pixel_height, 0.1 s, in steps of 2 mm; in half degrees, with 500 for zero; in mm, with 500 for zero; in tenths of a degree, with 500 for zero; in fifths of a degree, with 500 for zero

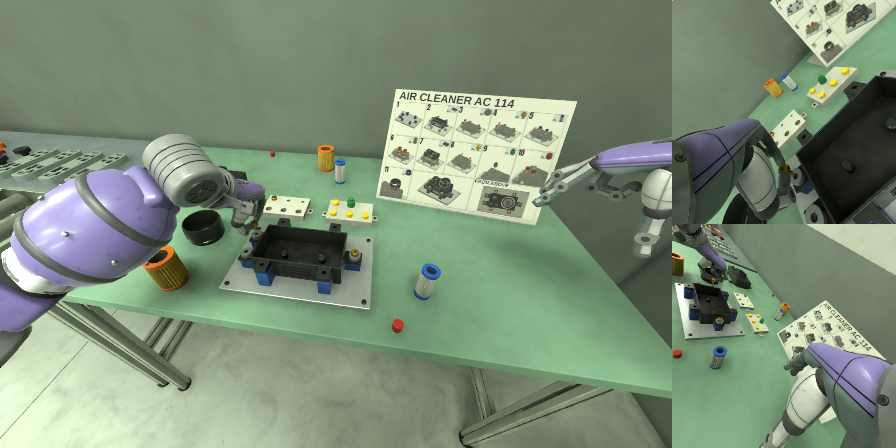R 350 215 252, 0 100 0, -43 0 90, 96, tips 15 -12 123, 23 106 124, 6 106 125, -10 41 66. L -178 340 383, -14 99 8, -24 4 -97, 4, tips 18 -33 106, 18 -59 108, 7 -44 63, -10 -42 56. Base. Head 0 41. Camera 1267, 0 66 75, 100 0 0

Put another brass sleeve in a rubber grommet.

R587220526500500500500t500500500i500499501m500500500r500500500 L243238463499500500496t500496498i501505498m500500500r500499499 B500500500
